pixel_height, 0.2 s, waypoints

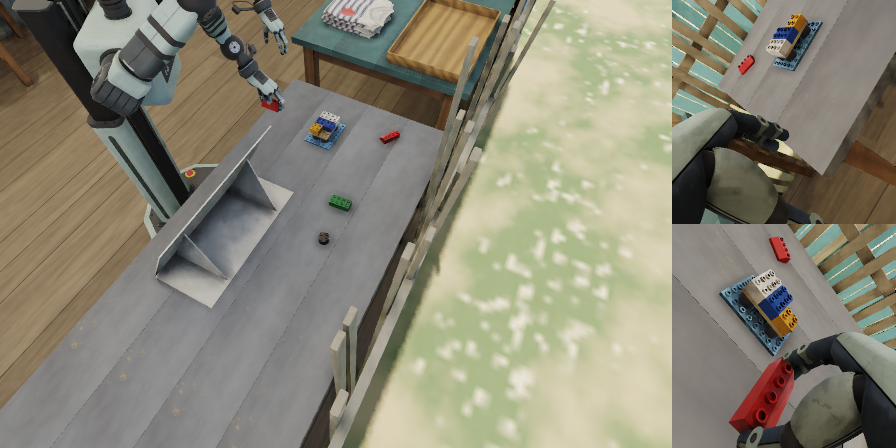R -208 844 979, 0 100 0, 89 0 -46, 58, tips 13 6 105, 20 78 107, 6 76 105, -8 36 47. L -215 819 1252, 0 100 0, -74 0 67, 78, tips 13 6 104, 20 -84 106, 5 -85 105, -8 -34 55. Base. Camera 945, 1 86 52, 100 -1 0

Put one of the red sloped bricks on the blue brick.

R270101102500500500485t501531494i499491501m500479496r500500500 L274045126500500500501t500500500i500500499m500500500r500500500 B517496500
